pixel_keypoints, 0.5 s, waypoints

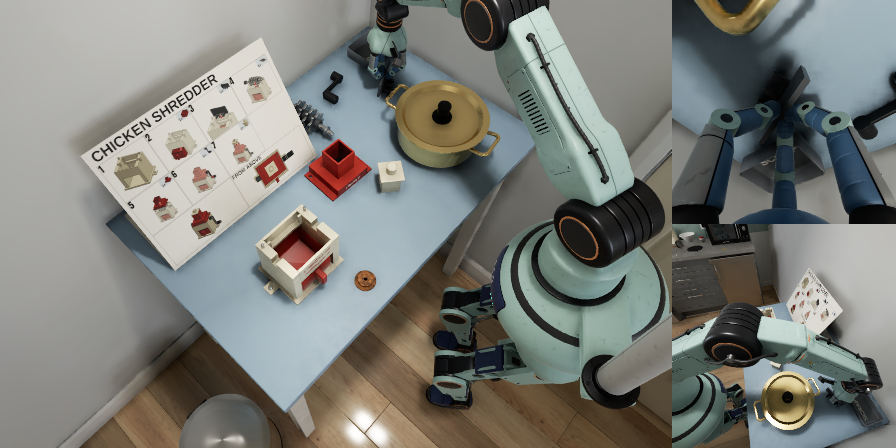R 121 -386 1253, 0 48 88, -95 -28 15, 2, tips 0 -12 146, 6 5 145, -5 4 146. Base. Camera 961, 0 -48 -88

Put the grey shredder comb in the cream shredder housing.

R551197471553259473542255474t500517490i485488488m517487487 B500500500
